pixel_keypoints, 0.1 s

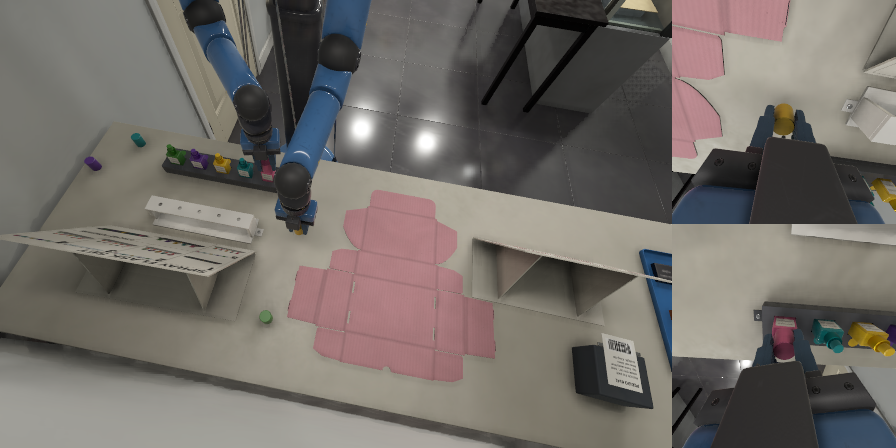R -198 -169 881, -5 44 90, -100 5 -8, 28. L -102 9 841, -5 44 90, -98 -18 3, 28. Base. Camera 827, 6 -44 -90

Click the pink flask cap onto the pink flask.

R423368503437411502424412503 L459471500456501500469505500 B500500500
